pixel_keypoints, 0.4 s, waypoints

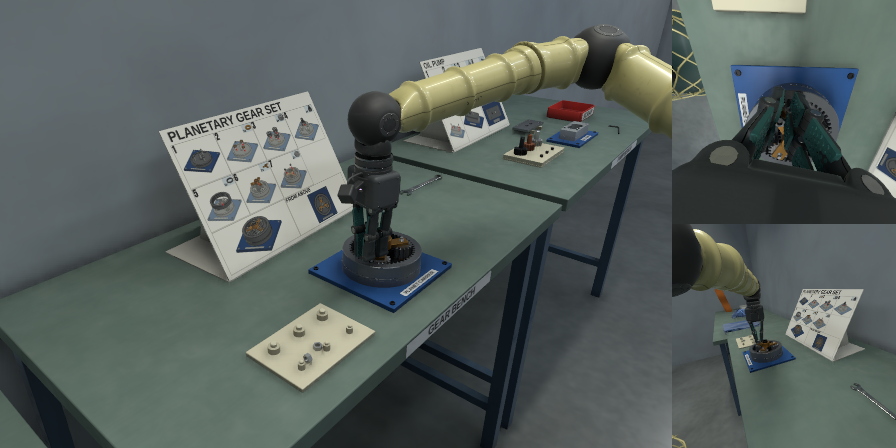R 63 40 929, 0 90 44, -56 -36 74, 12. Base. Camera 530, 0 -90 -44

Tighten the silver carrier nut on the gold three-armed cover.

R533434513531530516531522510 B500500500
